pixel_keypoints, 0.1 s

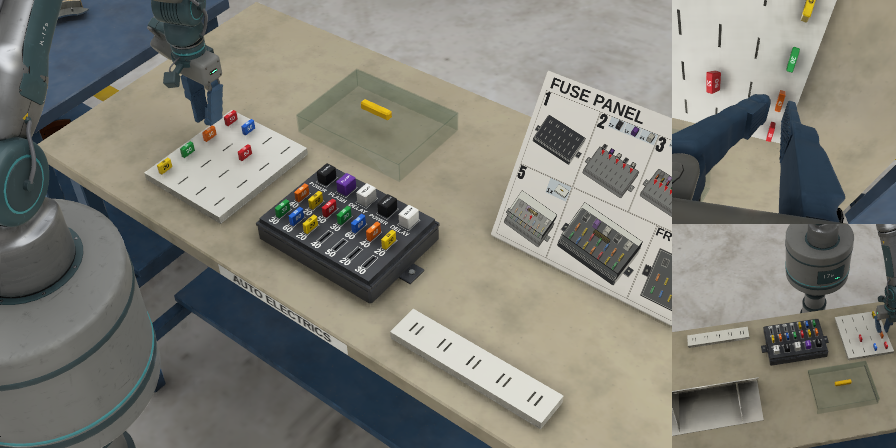R -260 -215 1892, 8 72 69, -75 -41 52, 19. Base. Camera 1221, -8 -71 -70

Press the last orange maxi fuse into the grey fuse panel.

R357266504375347505362336504 B500500500
